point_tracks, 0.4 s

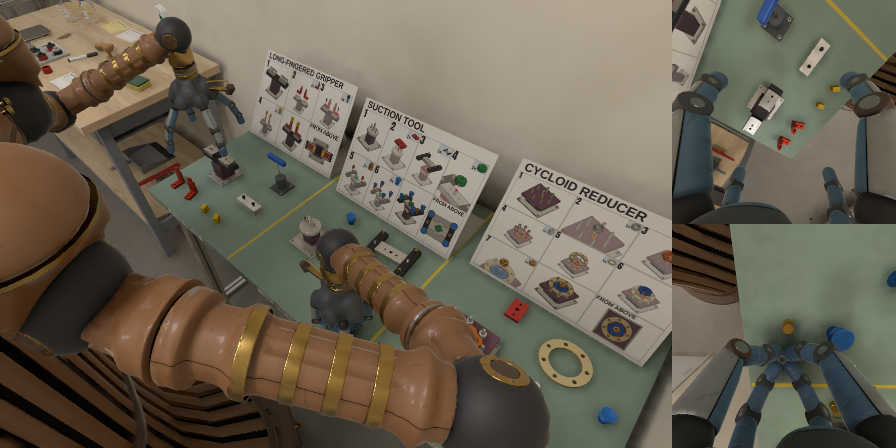R 19 240 976, 6 68 73, 100 -7 -1, 11, tips 0 -18 177, 15 0 176, 0 13 176, -16 0 176. L -377 -265 1212, 5 68 73, 59 57 -57, 195, tips 0 110 179, 110 0 179, 0 -110 179, -110 0 179. Base. Camera 900, -6 -68 -73
0: (340.9, 297.2, 0.888)
1: (336.7, 325.7, 0.976)
2: (349.7, 324.8, 0.976)
3: (0.000, -0.018, 0.177)
4: (0.015, 0.000, 0.176)
5: (0.000, 0.013, 0.176)
6: (-0.016, 0.000, 0.176)
10: (193.2, 95.0, 1.124)
11: (221.7, 149.5, 1.150)
12: (191.3, 116.6, 1.273)
13: (0.000, 0.110, 0.179)
14: (0.110, 0.000, 0.179)
15: (0.000, -0.110, 0.179)
16: (-0.110, 0.000, 0.179)
base: (0.000, 0.000, 0.000)

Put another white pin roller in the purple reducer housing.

0: (341.3, 290.3, 0.869)
1: (339.3, 319.9, 0.957)
2: (347.9, 319.3, 0.956)
3: (0.000, -0.012, 0.174)
4: (0.006, 0.000, 0.171)
5: (0.000, 0.005, 0.171)
6: (-0.006, 0.000, 0.171)
10: (193.3, 95.0, 1.124)
11: (221.8, 149.5, 1.150)
12: (191.3, 116.6, 1.274)
